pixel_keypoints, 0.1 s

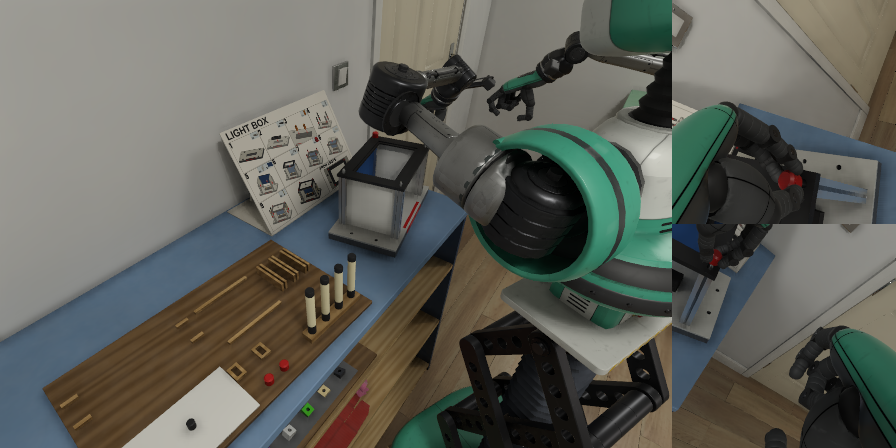R 467 -285 1054, 0 80 60, -77 -38 51, 30, tips 16 16 107, 16 78 108, 7 43 74, -10 40 66, -21 39 60. L 254 -241 1078, -7 83 55, 26 55 -79, 7, tips 15 -36 124, 25 -56 125, 5 -60 125, -10 -43 56, -22 -42 51. Base. Camera 1554, -1 -80 -60

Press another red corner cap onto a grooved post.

R681275500679347498659338502t500500500i500500499m500500500r500500500l501500499 L599304500591371503588368497t501482494i497508497m500509496r500500500l500500500 B500500500
